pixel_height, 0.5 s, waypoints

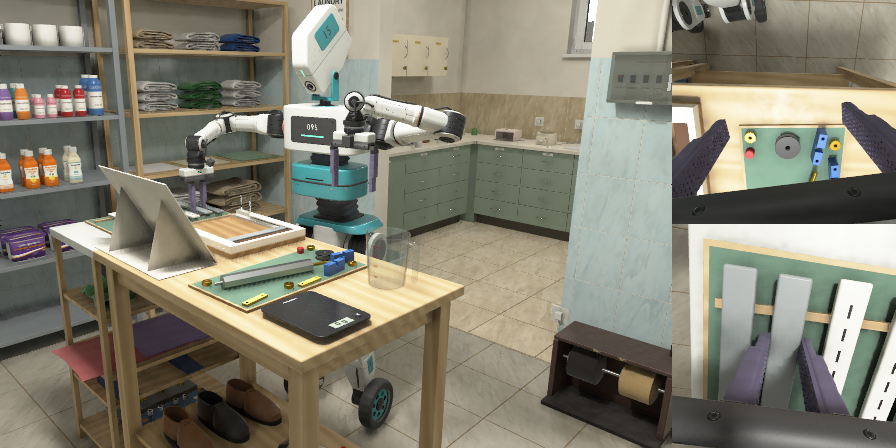R -539 544 2193, 0 100 0, -71 0 -71, 32. L 57 357 1765, 0 100 0, 82 0 -57, 128. Base. Camera 572, 0 26 96, 100 -1 0

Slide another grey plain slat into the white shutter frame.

R193196082500522500490 L352184215 B500500500
